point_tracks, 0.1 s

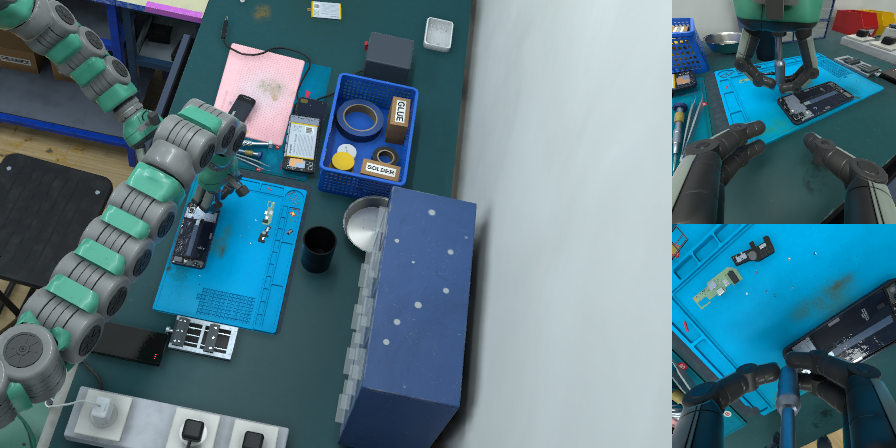R -252 -49 1767, -13 53 84, -65 60 -47, 5, tips 0 -12 130, 12 9 131, -12 10 131. L -344 -114 1779, 59 78 21, -64 61 -47, 40, tips 0 29 145, 12 -28 146, -12 -28 147. Camera 1531, 13 -53 -84
0: (217.7, 167.4, 1.666)
1: (221.4, 196.8, 1.772)
2: (213.2, 203.5, 1.761)
3: (0.000, -0.012, 0.130)
4: (0.012, 0.009, 0.131)
5: (-0.012, 0.010, 0.131)
10: (140.2, 125.3, 1.754)
11: (165.5, 178.3, 1.765)
12: (185.7, 162.3, 1.793)
13: (0.000, 0.029, 0.145)
14: (0.012, -0.028, 0.146)
15: (-0.012, -0.028, 0.147)

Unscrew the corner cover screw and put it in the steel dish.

0: (217.8, 167.9, 1.668)
1: (223.5, 195.6, 1.777)
2: (211.1, 205.7, 1.760)
3: (0.000, -0.017, 0.130)
4: (0.012, 0.018, 0.131)
5: (-0.012, 0.016, 0.130)
10: (140.2, 125.3, 1.754)
11: (165.4, 178.2, 1.765)
12: (185.7, 162.2, 1.794)
